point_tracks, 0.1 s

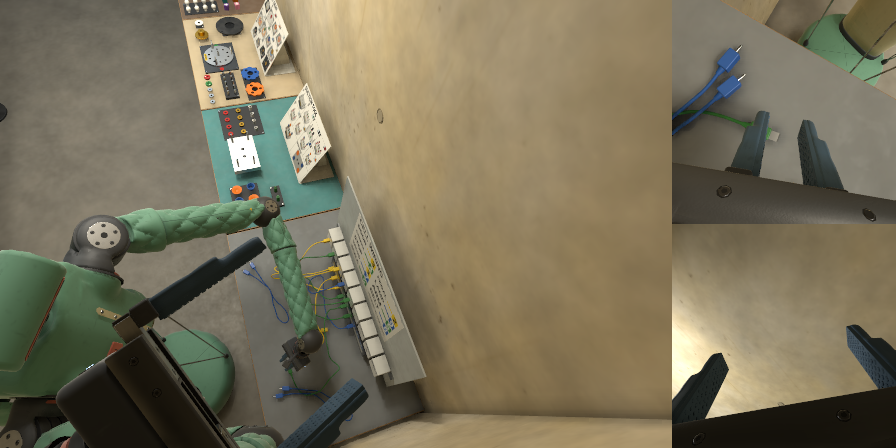R -26 70 247, 76 -54 36, 56 82 5, 110. L -196 543 1419, -50 62 60, -56 -76 33, 28. Base. Camera 2463, 10 -45 -89
0: (125.0, 464.6, 0.203)
1: (241.2, 247.0, 0.243)
2: (350.8, 402.9, 0.250)
10: (298.2, 350.0, 1.346)
11: (281.4, 357.3, 1.426)
12: (287.7, 368.3, 1.411)
base: (0.000, 0.000, 0.000)

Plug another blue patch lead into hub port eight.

0: (124.8, 465.8, 0.203)
1: (241.2, 247.7, 0.243)
2: (350.9, 403.8, 0.250)
10: (306.2, 365.9, 1.322)
11: (288.6, 367.2, 1.410)
12: (291.8, 380.2, 1.391)
